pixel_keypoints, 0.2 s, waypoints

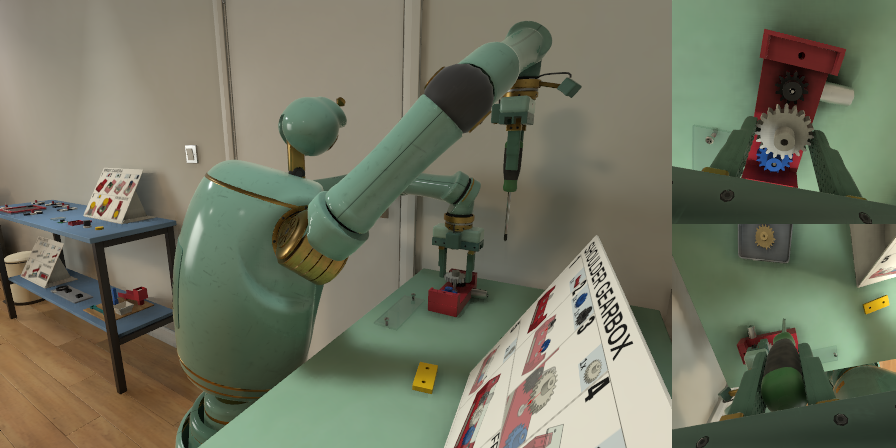R 348 -119 732, 2 98 22, -54 19 -82, 29. L 295 125 921, 2 97 23, 83 12 -55, 53. Base. Camera 399, -2 -98 -22

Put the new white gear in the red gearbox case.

R681313500677407495673408505 L620510502630584505605577499 B500500500
